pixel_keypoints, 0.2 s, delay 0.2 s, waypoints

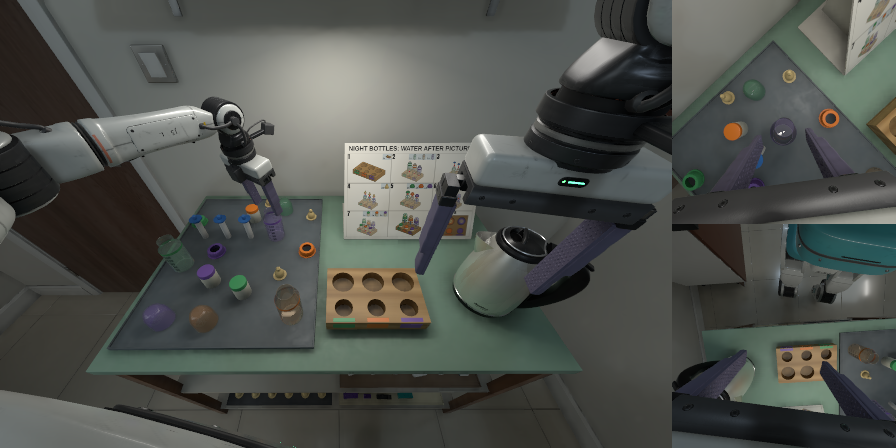R 183 62 290, 0 72 69, -98 -14 15, 128. L -198 -54 645, 10 61 79, 82 40 -41, 74. Base. Head 12 44. Camera 555, 0 -72 -69

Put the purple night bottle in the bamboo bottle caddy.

R697458498 L421442560445495552425477550 B500500499 E499500
